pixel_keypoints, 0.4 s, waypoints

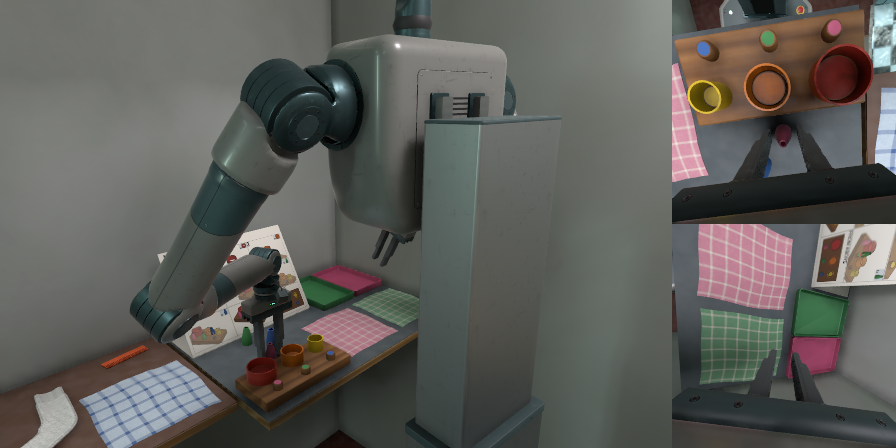R 144 114 1446, -29 79 53, -62 -58 52, 28. L -174 345 1177, 2 97 26, -71 20 -68, 46. Base. Camera 658, -2 -97 -26

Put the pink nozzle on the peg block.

R556508500 L431632500425699503443687498 B500500500
